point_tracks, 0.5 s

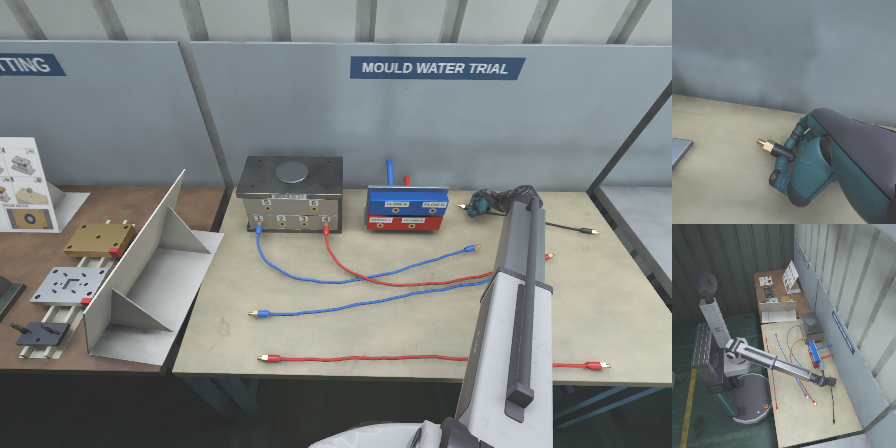R 461 -47 1144, -47 52 72, 27 -69 67, 0, tips 19 35 104, 19 60 102, 7 32 74, -8 28 68, -17 30 59. Base. Camera 823, 0 -66 -75
0: (495.1, 189.2, 1.058)
1: (467.1, 211.5, 1.137)
2: (467.1, 207.8, 1.151)
3: (0.019, 0.035, 0.104)
4: (0.019, 0.060, 0.102)
5: (0.007, 0.032, 0.074)
6: (-0.008, 0.028, 0.068)
7: (-0.017, 0.030, 0.059)
base: (0.000, 0.000, 0.000)

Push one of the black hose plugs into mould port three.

0: (496.2, 187.4, 1.048)
1: (467.8, 209.9, 1.128)
2: (467.9, 206.1, 1.141)
3: (0.021, 0.056, 0.088)
4: (0.023, 0.042, 0.089)
5: (0.007, 0.032, 0.070)
6: (-0.008, 0.029, 0.063)
7: (-0.016, 0.032, 0.057)
